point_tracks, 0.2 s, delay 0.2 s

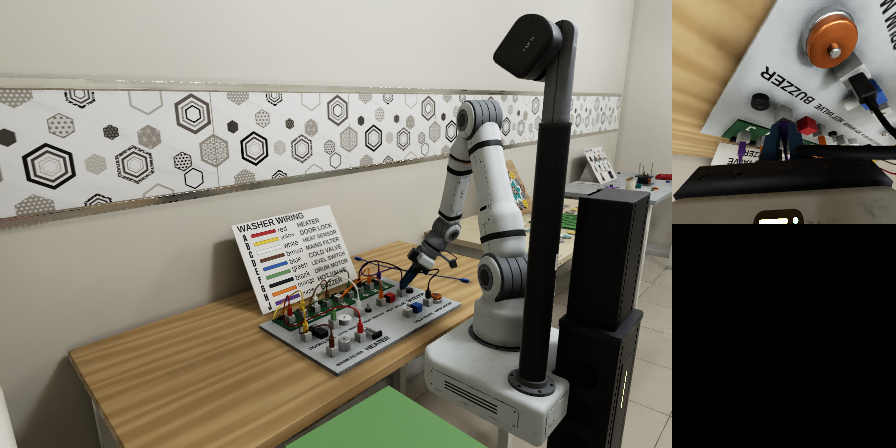R 223 192 1393, -56 80 23, -4 25 -97, 12. Base. Camera 1415, -3 -97 -25
0: (425.6, 253.2, 1.365)
1: (402.7, 280.0, 1.408)
2: (403.8, 283.7, 1.377)
base: (0.000, 0.000, 0.000)

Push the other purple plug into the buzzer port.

0: (424.9, 252.2, 1.365)
1: (402.4, 278.6, 1.414)
2: (403.9, 283.9, 1.370)
